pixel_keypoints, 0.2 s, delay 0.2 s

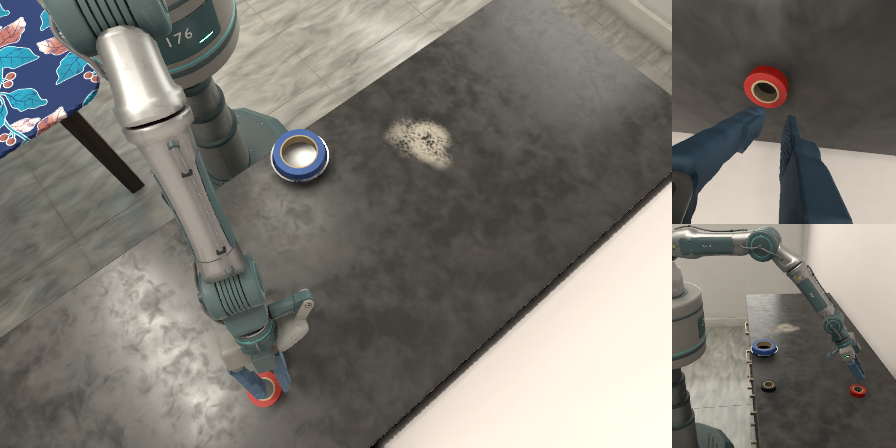R -98 274 789, 19 75 63, 94 -33 12, 25. Camera 904, -1 -36 -93

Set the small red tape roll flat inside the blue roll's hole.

R427685549
